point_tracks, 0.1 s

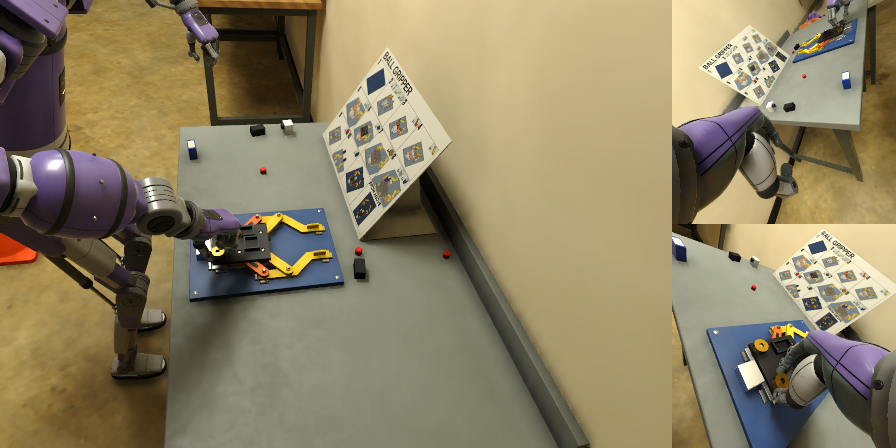R -234 55 883, -10 71 70, 69 -46 56, 18, tips 14 31 124, 24 64 125, 7 63 125, -10 43 56. L -383 -463 1293, -11 71 70, -83 -45 33, 17, tips 17 -25 107, 17 -69 108, 6 -44 74, -10 -40 66. Base. Camera 1575, 10 -71 -70
0: (211.0, 206.4, 0.800)
1: (208.6, 255.7, 0.873)
2: (224.6, 246.4, 0.894)
3: (0.014, 0.031, 0.124)
4: (0.024, 0.064, 0.125)
5: (0.007, 0.063, 0.125)
6: (-0.010, 0.043, 0.056)
10: (198.5, 20.9, 1.210)
11: (198.3, 61.2, 1.299)
12: (207.5, 65.5, 1.287)
13: (0.017, -0.025, 0.107)
14: (0.017, -0.069, 0.108)
15: (0.006, -0.044, 0.074)
16: (-0.010, -0.040, 0.066)
base: (0.000, 0.000, 0.000)

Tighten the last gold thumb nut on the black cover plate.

0: (210.8, 206.5, 0.801)
1: (211.1, 253.2, 0.879)
2: (221.9, 248.8, 0.890)
3: (0.016, 0.050, 0.118)
4: (0.022, 0.054, 0.122)
5: (0.006, 0.055, 0.122)
6: (-0.010, 0.042, 0.057)
10: (198.7, 21.1, 1.210)
11: (198.4, 61.4, 1.299)
12: (207.7, 65.7, 1.287)
13: (0.018, -0.024, 0.106)
15: (0.006, -0.044, 0.075)
16: (-0.010, -0.041, 0.065)
